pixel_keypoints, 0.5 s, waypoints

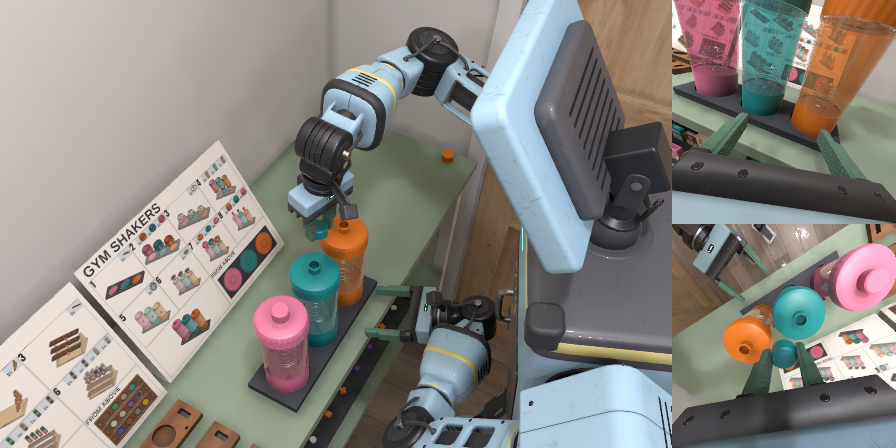R -31 7 1098, -6 62 78, -71 52 -47, 32. L 84 181 1259, -94 -3 33, 25 -71 65, 96. Base. Camera 1106, 0 -68 -74

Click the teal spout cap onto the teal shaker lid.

R479481497485535495468554499 L596634500 B500500500
